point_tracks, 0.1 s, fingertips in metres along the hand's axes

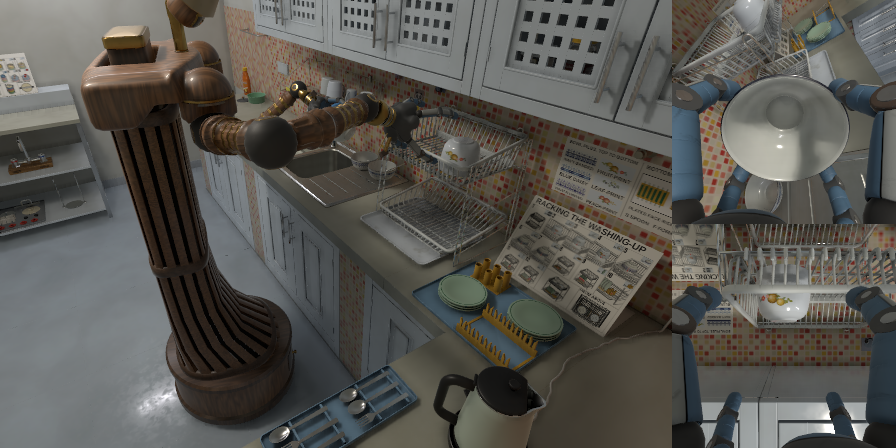R 297 -302 1333, 77 9 63, -13 -95 29, 189, tips 0 -104 178, 104 0 179, 0 104 179, -104 0 179. L 17 -450 1848, 69 66 -29, -61 31 -73, 141, tips 0 82 179, 79 0 179, 0 -79 179, -81 0 179. Base. Camera 980, 0 -84 -54
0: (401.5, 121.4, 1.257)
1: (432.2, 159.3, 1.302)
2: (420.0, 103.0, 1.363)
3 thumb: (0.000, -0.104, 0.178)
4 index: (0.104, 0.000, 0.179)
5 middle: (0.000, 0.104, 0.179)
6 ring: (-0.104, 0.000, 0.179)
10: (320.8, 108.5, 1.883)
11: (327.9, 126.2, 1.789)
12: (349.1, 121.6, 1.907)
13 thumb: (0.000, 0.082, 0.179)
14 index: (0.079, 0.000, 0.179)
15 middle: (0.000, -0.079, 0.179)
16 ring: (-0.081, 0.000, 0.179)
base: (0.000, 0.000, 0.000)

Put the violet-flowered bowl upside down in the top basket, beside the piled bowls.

0: (398.2, 120.5, 1.248)
1: (428.5, 159.4, 1.294)
2: (416.9, 102.7, 1.356)
10: (321.6, 107.9, 1.868)
11: (329.4, 122.2, 1.767)
12: (350.6, 117.9, 1.867)
13 thumb: (0.000, 0.067, 0.179)
14 index: (0.056, 0.000, 0.177)
15 middle: (0.000, -0.053, 0.177)
16 ring: (-0.055, 0.000, 0.177)
